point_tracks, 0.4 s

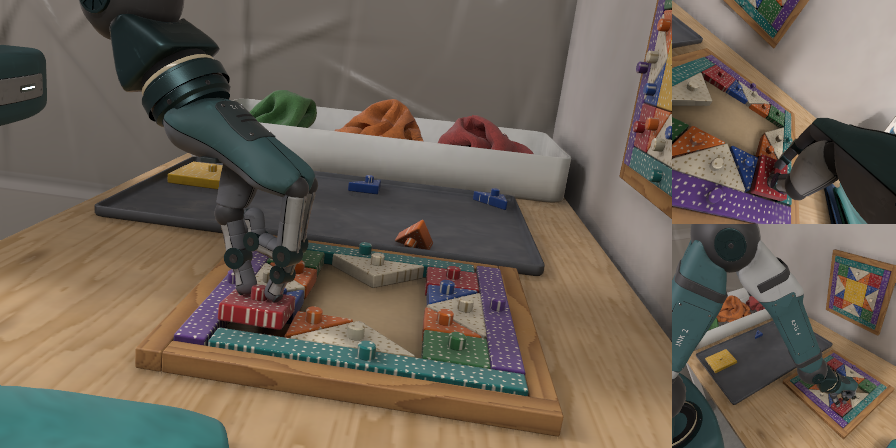R -56 43 520, -5 97 22, 89 15 -43, 2, tips 15 33 124, 16 56 126, 7 44 68. Base. Camera 1033, 9 -96 -28
0: (266.5, 121.3, 0.493)
1: (249.5, 276.8, 0.525)
2: (274.1, 282.2, 0.515)
3: (0.015, 0.033, 0.124)
4: (0.016, 0.056, 0.126)
5: (0.007, 0.044, 0.068)
base: (0.000, 0.000, 0.000)

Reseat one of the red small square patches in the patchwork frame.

0: (267.5, 123.4, 0.495)
1: (251.9, 278.6, 0.526)
2: (273.9, 283.4, 0.517)
3: (0.016, 0.039, 0.123)
4: (0.017, 0.051, 0.124)
5: (0.007, 0.044, 0.069)
